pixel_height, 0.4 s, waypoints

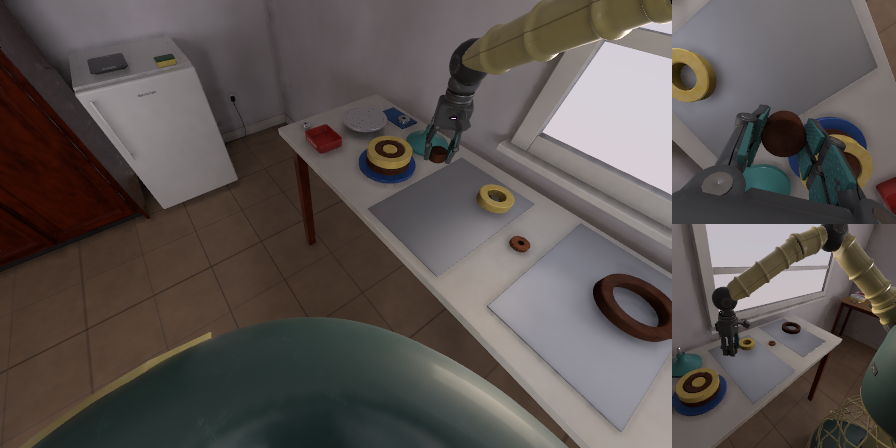R 293 458 623, 0 100 -1, -96 0 27, 47. Camera 601, 0 79 62, 100 0 0

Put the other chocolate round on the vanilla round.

R401135131501500500490
